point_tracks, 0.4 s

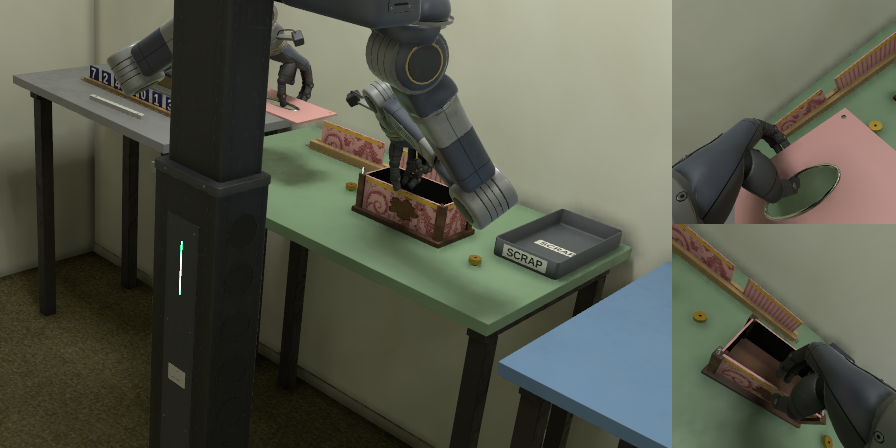R 139 -87 1928, -10 91 39, 68 -22 70, 22, tips 15 28 125, 24 65 126, 6 66 125, -10 40 66, -22 39 60. L -100 -289 2158, -9 92 39, -68 23 -70, 42, tips 16 -18 124, 24 -74 125, 6 -74 125, -10 -43 56, -22 -42 51. Base. Camera 764, 10 -91 -39
0: (409.8, 125.9, 1.881)
1: (395.7, 183.2, 1.913)
2: (408.5, 179.3, 1.943)
3: (0.015, 0.028, 0.125)
4: (0.024, 0.065, 0.126)
5: (0.006, 0.066, 0.125)
6: (-0.010, 0.040, 0.066)
7: (-0.022, 0.039, 0.060)
10: (295.8, 47.3, 2.111)
11: (282.2, 100.3, 2.137)
12: (301.2, 96.7, 2.180)
13: (0.016, -0.018, 0.124)
14: (0.024, -0.074, 0.125)
15: (0.006, -0.074, 0.125)
16: (-0.010, -0.043, 0.056)
17: (-0.022, -0.042, 0.051)
base: (0.000, 0.000, 0.000)

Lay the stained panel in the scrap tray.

0: (408.1, 138.3, 1.891)
1: (394.6, 195.2, 1.923)
2: (407.3, 191.0, 1.952)
4: (0.024, 0.066, 0.125)
7: (-0.021, 0.039, 0.059)
10: (295.8, 47.2, 2.111)
11: (284.6, 99.7, 2.142)
12: (298.8, 97.0, 2.174)
13: (0.017, -0.030, 0.122)
14: (0.023, -0.068, 0.124)
15: (0.006, -0.068, 0.123)
17: (-0.022, -0.041, 0.051)
